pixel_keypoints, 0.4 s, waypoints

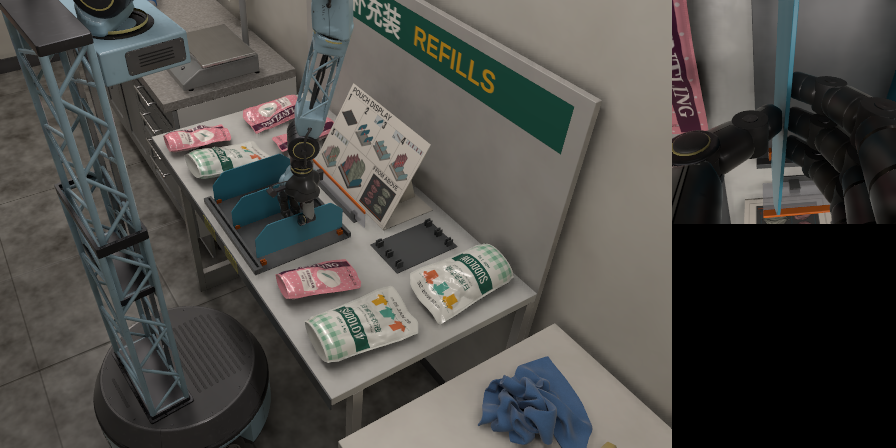R -103 -22 1806, -7 69 72, -50 -65 57, 0, tips 0 -12 175, 30 9 178, 0 9 177, -30 8 178. Camera 1301, 0 -75 -66

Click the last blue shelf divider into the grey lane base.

R464441501465492501461485501t500520490i500490495m500490495r500489494
